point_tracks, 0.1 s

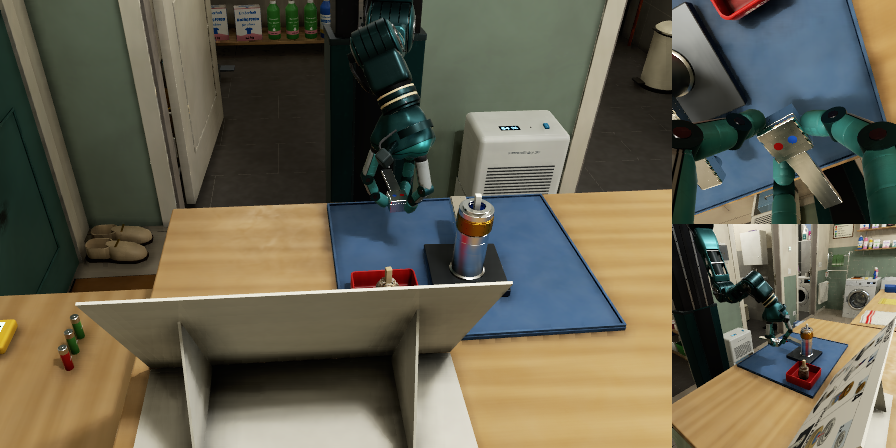R 102 -43 1005, 0 81 58, -61 -46 64, 33, tips 0 -25 152, 20 12 152, -22 13 152. Base. Camera 1546, 0 -81 -58
0: (402.6, 130.0, 0.935)
1: (408.8, 203.6, 0.988)
2: (387.0, 189.4, 1.022)
3: (0.000, -0.025, 0.152)
4: (0.020, 0.012, 0.152)
5: (-0.022, 0.013, 0.152)
base: (0.000, 0.000, 0.000)

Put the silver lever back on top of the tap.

0: (427.4, 114.5, 0.894)
1: (428.8, 190.0, 0.952)
2: (412.7, 179.3, 0.977)
3: (0.000, -0.019, 0.150)
4: (0.011, 0.006, 0.148)
5: (-0.011, 0.006, 0.148)
